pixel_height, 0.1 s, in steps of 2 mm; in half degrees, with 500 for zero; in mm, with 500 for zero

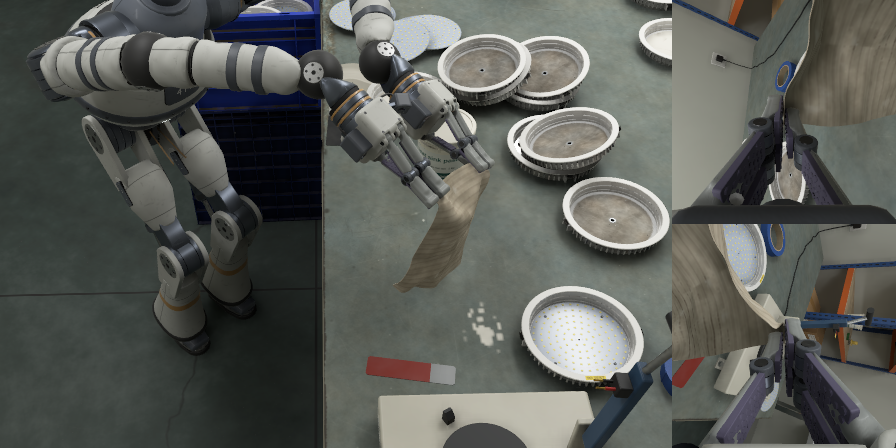R 120 753 807, 67 48 -57, 32 -88 -35, 1. L 207 803 925, 64 37 -68, -54 84 -5, 1. Camera 1761, -1 71 70, 100 2 0

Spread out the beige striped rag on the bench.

R432209497498495498499 L490165485516515487499
